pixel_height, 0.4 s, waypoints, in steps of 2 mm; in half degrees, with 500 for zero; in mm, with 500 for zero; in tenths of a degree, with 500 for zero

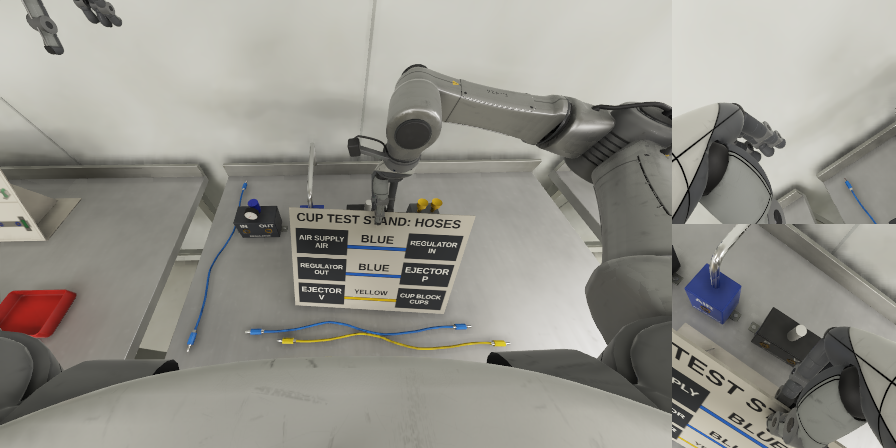R 98 417 306, -3 86 -52, 4 52 86, 0, tips 17 41 134, 21 54 135, 6 55 135, -11 55 132. L -376 110 431, 0 100 0, 2 0 -100, 104, tips 9 10 133, 25 -112 135, 7 -113 135, -11 -113 131. Base. Camera 1507, 0 82 57, 100 0 0

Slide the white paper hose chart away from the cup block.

R379207562489499500500t507545471i497472484m499486491r500490495 L083027698500500500500 B500500500
